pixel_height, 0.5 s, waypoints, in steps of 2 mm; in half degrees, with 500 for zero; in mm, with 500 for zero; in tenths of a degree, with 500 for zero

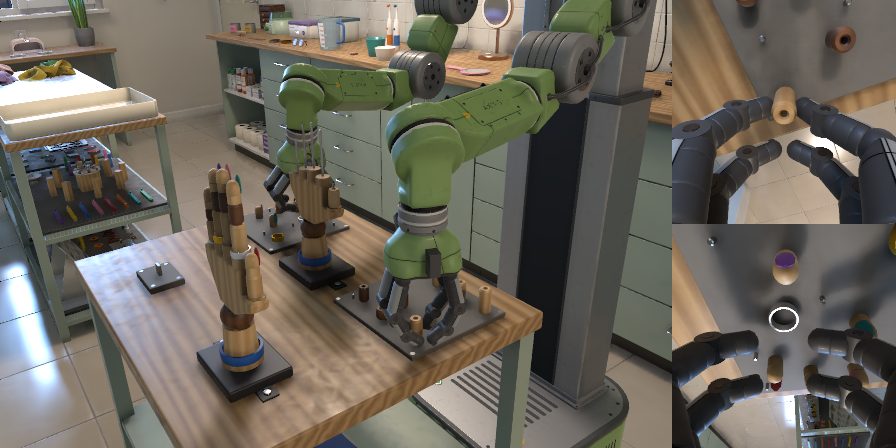R -95 451 1125, -10 97 22, -90 0 -44, 32, tips 18 -24 131, 18 24 131, -18 24 131, -18 -24 131. L 91 446 655, 0 100 0, 98 0 19, 13, tips 18 14 146, 18 -15 146, -18 -9 145, -18 10 144. Base. Camera 1269, -2 40 91, 100 5 0

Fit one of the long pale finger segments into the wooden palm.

R299204409500500500499i500500500m500500500r500500500 L400268447500500500487t500496498i500505498m500501500r500499500 B500500500
